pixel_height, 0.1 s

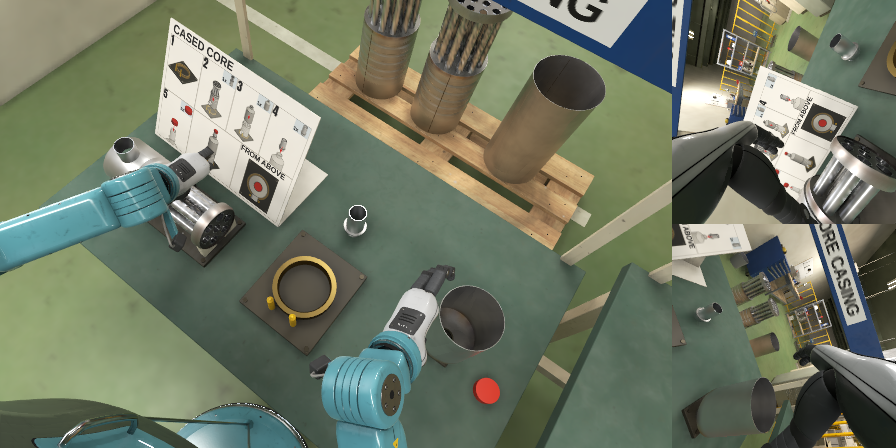R 176 649 142, 47 88 0, 36 -19 91, 96, tips 15 -36 106, 21 130 107, 4 130 108. L -241 729 424, -35 89 28, -61 1 -80, 96, tips 15 12 123, 21 -106 124, 4 -106 125. Base. Camera 956, 5 90 43, 100 -6 0

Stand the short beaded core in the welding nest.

R422330282t500500501i500500500m500500500 L188190201500500500500 B500500500
